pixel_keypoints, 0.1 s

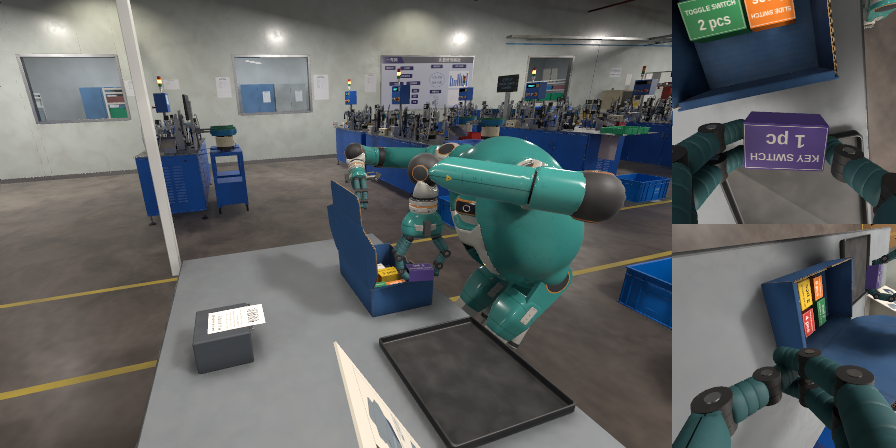R 87 -61 1192, 8 87 -48, 3 -48 -87, 0, tips 0 2 141, 12 0 144, -12 0 144. L 194 108 813, 3 94 33, 100 -5 3, 53, tips 0 36 145, 12 -34 147, -12 -34 146. Base. Camera 1304, -3 -94 -33

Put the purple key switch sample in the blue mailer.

R521429500t500514491i500487493m500486492 L574491528584560532561564523t500488498i500508499m500510498 B500500500
